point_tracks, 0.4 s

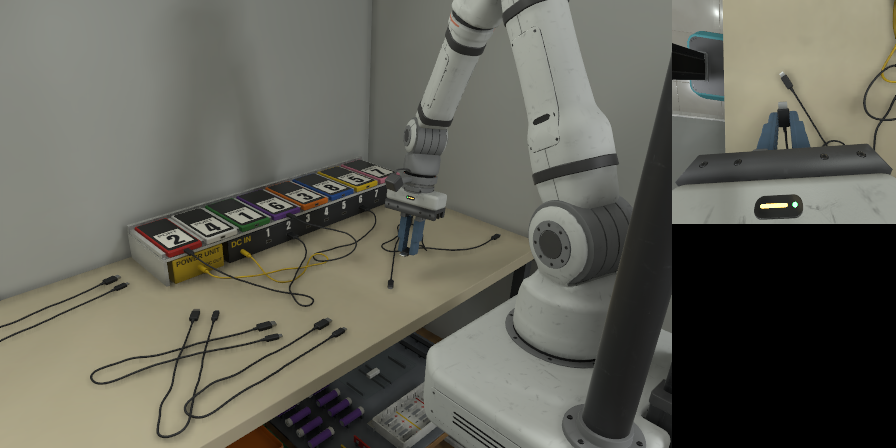R 147 46 1142, -11 95 29, -80 -26 54, 15. Base. Camera 600, 0 -90 -43
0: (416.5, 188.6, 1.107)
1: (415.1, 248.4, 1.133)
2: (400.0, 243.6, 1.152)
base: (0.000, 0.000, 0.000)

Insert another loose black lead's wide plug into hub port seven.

0: (414.9, 174.2, 1.151)
1: (407.1, 230.7, 1.183)
2: (400.7, 227.3, 1.198)
